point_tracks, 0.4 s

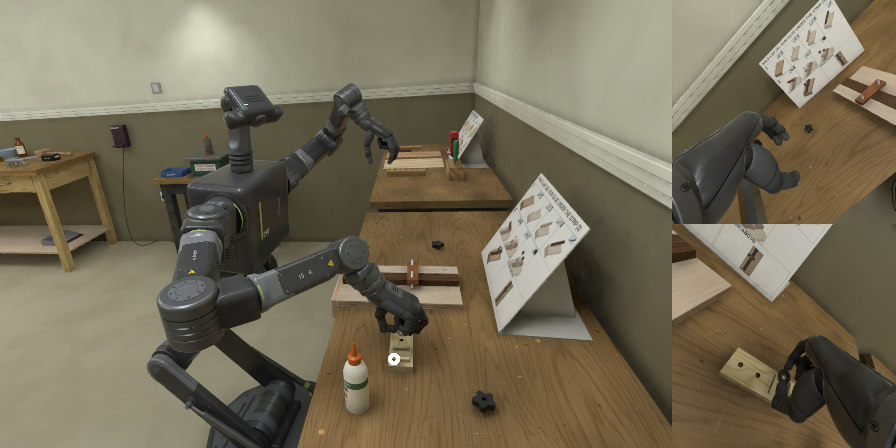R 141 237 880, 8 93 37, 98 -1 -19, 9, tips 18 31 106, 18 65 107, 6 45 64, -10 42 57, -22 41 52. L 144 -210 1337, 7 93 37, -94 -6 35, 49, tips 15 -15 125, 23 -79 125, 6 -79 125, -10 -40 66, -21 -39 60. Base. Camera 1466, -7 -93 -37
0: (399.7, 285.1, 0.836)
1: (393.9, 333.7, 0.882)
2: (407.7, 334.3, 0.877)
3: (0.018, 0.031, 0.106)
4: (0.018, 0.065, 0.107)
5: (0.006, 0.045, 0.064)
6: (-0.010, 0.042, 0.057)
7: (-0.022, 0.041, 0.052)
10: (378.1, 120.8, 1.292)
11: (369.1, 158.3, 1.349)
12: (389.8, 158.5, 1.325)
13: (0.015, -0.015, 0.125)
14: (0.023, -0.079, 0.125)
15: (0.006, -0.079, 0.125)
16: (-0.010, -0.040, 0.066)
17: (-0.021, -0.039, 0.060)
base: (0.000, 0.000, 0.000)

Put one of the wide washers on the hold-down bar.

0: (403.3, 255.9, 0.897)
1: (399.7, 302.7, 0.943)
2: (408.5, 303.3, 0.938)
3: (0.018, 0.034, 0.105)
4: (0.018, 0.062, 0.106)
6: (-0.011, 0.042, 0.057)
7: (-0.021, 0.041, 0.052)
10: (378.2, 120.6, 1.293)
11: (369.2, 158.2, 1.349)
12: (389.9, 158.4, 1.325)
16: (-0.010, -0.040, 0.065)
